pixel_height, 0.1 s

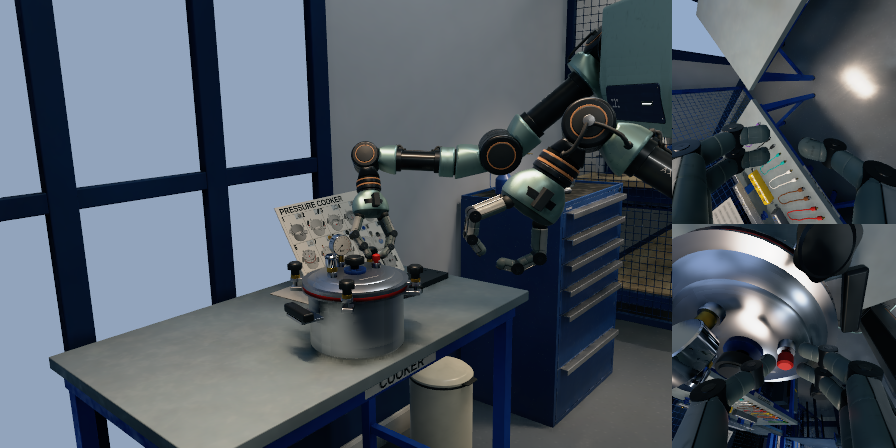R 76 351 1356, 3 89 -45, 94 12 31, 21, tips 0 -17 145, 12 23 146, -12 20 147. L 212 239 846, -58 81 4, 81 58 -5, 25, tips 0 22 130, 12 -20 131, -12 -20 130. Base. Camera 556, -1 20 98, 100 4 0

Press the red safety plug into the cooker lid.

R374247214514497502503t500496500i500499500m500501500 L486260317t500501500i500500500m500500500 B500500500
